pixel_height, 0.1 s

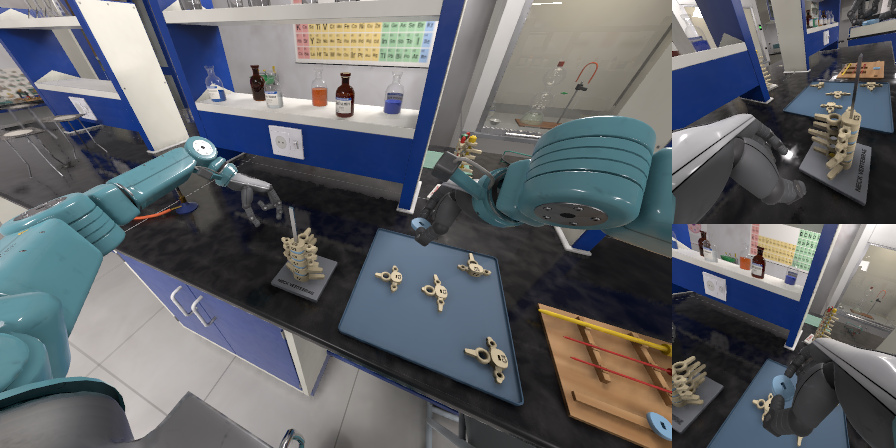R 145 255 296, -40 90 17, 39 1 92, 18, tips 17 23 107, 17 69 108, 6 45 63. L -189 384 487, 24 88 -40, -85 0 -52, 28, tips 15 -17 124, 15 -77 125, 6 -43 74. Base. Head 23 40. Camera 527, 0 64 77, 100 0 0

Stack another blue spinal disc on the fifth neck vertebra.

R379217272501472501485t500504499i501494498m500500500 L267217143500500500499t501500500i500501500m500500500 B500500500
